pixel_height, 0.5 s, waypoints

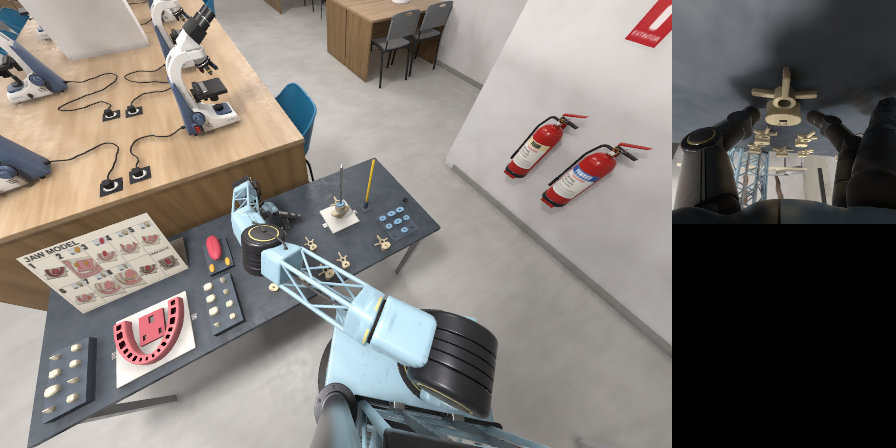R -282 968 574, 40 85 -33, 65 -2 76, 64, tips 0 -45 176, 30 121 160, 0 42 178, -30 125 157. Camera 997, 0 84 54, 100 0 0

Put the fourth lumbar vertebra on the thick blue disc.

R279232027500500500489t500507500i500504496m500493500r500500500
